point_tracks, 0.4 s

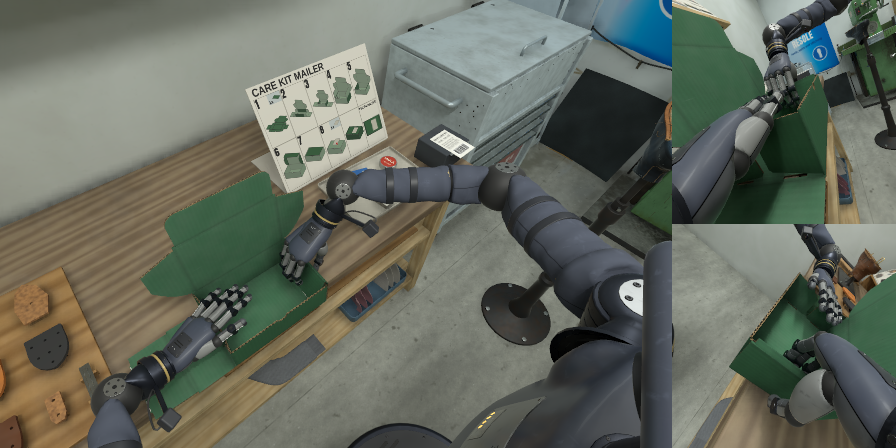R -64 111 830, -8 66 75, -73 47 -49, 36, tips 16 24 124, 21 76 125, 4 75 125, -13 72 121, -27 74 109. L -215 239 753, 46 23 86, -41 91 -3, 29, tips 55 -104 74, 27 -143 97, 4 -153 102, -17 -145 98, -41 -125 81. Base. Camera 1578, 4 -63 -78
0: (308.1, 238.7, 0.740)
1: (316.2, 264.8, 0.844)
2: (297.5, 278.0, 0.816)
3: (0.016, 0.024, 0.124)
4: (0.021, 0.076, 0.125)
5: (0.004, 0.075, 0.125)
6: (-0.013, 0.072, 0.121)
7: (-0.027, 0.074, 0.109)
10: (185.3, 339.9, 0.651)
11: (227.4, 347.9, 0.753)
12: (237.0, 326.4, 0.754)
13: (0.055, -0.104, 0.074)
14: (0.027, -0.143, 0.097)
15: (0.004, -0.153, 0.102)
16: (-0.017, -0.145, 0.098)
17: (-0.041, -0.125, 0.081)
base: (0.000, 0.000, 0.000)

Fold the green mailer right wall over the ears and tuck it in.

0: (308.1, 239.1, 0.740)
1: (315.9, 265.5, 0.843)
2: (298.0, 278.2, 0.816)
3: (0.015, 0.022, 0.124)
4: (0.021, 0.071, 0.125)
5: (0.004, 0.072, 0.126)
6: (-0.012, 0.072, 0.122)
7: (-0.028, 0.073, 0.109)
10: (186.5, 341.6, 0.655)
11: (228.3, 349.7, 0.757)
12: (238.1, 327.7, 0.759)
13: (0.056, -0.103, 0.076)
17: (-0.040, -0.123, 0.085)
base: (0.000, 0.000, 0.001)
